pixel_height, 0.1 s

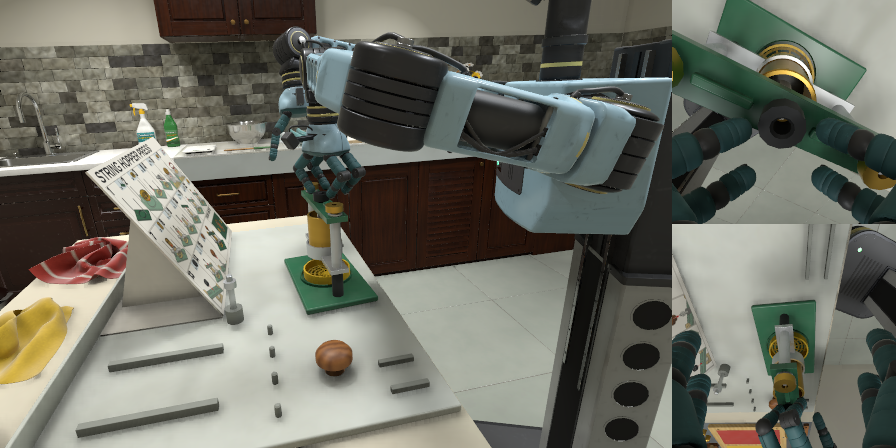R -78 136 853, 5 97 -25, 98 0 21, 112, tips 18 -66 131, 19 66 131, -19 66 131, -19 -66 131. L -22 196 697, 0 100 -1, -69 0 72, 37, tips 19 27 111, 19 -27 111, -19 -27 111, -19 27 111. Base. Camera 377, -1 34 94, 100 4 0

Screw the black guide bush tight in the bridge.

R302151241500500500500t500500500i500500500m500500500r500500500 L324195181500449501499t500500500i500500500m500500500r500501500
